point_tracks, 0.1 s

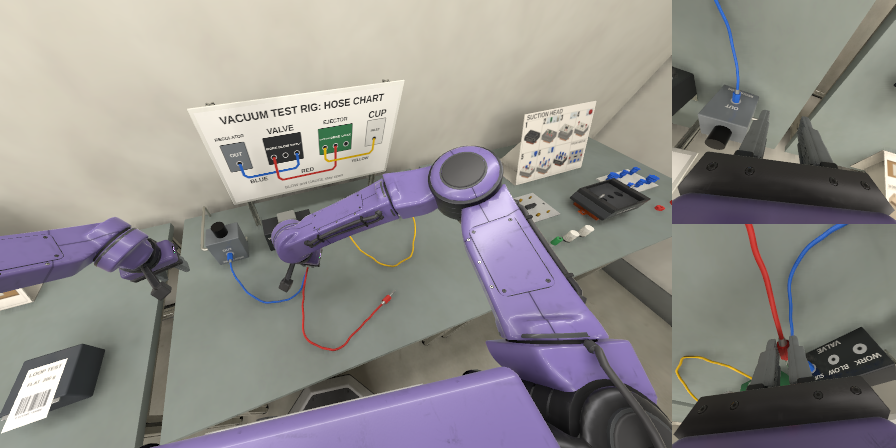R -82 114 679, 5 37 93, -99 -11 10, 16. L -413 118 575, -15 40 90, -86 39 -32, 40. Base. Head -10 50. Camera 697, 0 -64 -77
0: (299.7, 250.7, 0.568)
1: (313.5, 261.7, 0.677)
2: (301.7, 260.1, 0.681)
10: (144.1, 257.0, 0.466)
11: (159.7, 275.0, 0.565)
12: (185.7, 264.1, 0.584)
base: (0.000, 0.000, 0.000)
head: (-0.179, 0.880)

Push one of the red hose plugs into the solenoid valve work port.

0: (285.4, 249.3, 0.570)
1: (296.3, 259.5, 0.681)
2: (289.7, 259.7, 0.681)
10: (144.1, 257.0, 0.466)
11: (159.8, 275.0, 0.565)
12: (185.7, 264.2, 0.585)
head: (-0.179, 0.878)
